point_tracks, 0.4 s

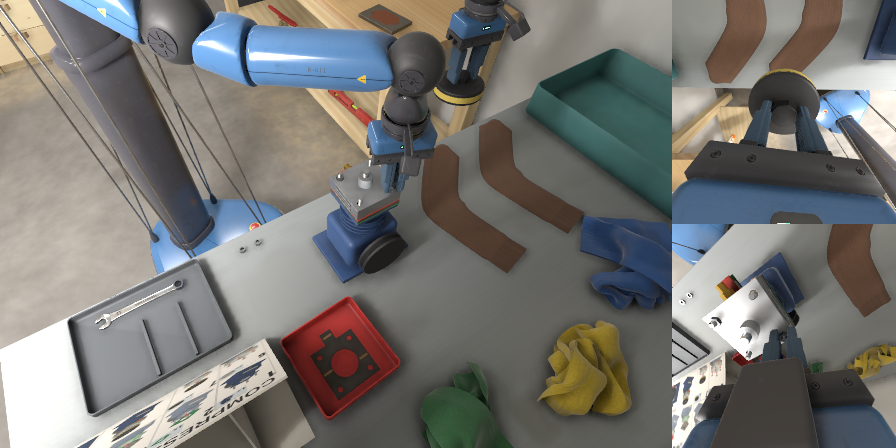R 98 -73 669, 0 57 82, 98 -14 10, 12. L 264 -315 804, 0 57 82, -93 31 -21, 36. Base. Camera 1589, 0 -57 -82
0: (402.0, 127.3, 0.570)
1: (382.7, 182.0, 0.667)
2: (400.8, 179.6, 0.670)
10: (479.7, 13.4, 0.706)
11: (450.3, 75.0, 0.798)
12: (473.3, 69.0, 0.810)
base: (0.000, 0.000, 0.000)

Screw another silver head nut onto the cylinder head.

0: (402.2, 126.8, 0.570)
1: (387.7, 177.3, 0.673)
2: (396.8, 183.4, 0.665)
10: (479.4, 12.9, 0.705)
11: (457.6, 72.7, 0.801)
12: (465.8, 70.5, 0.806)
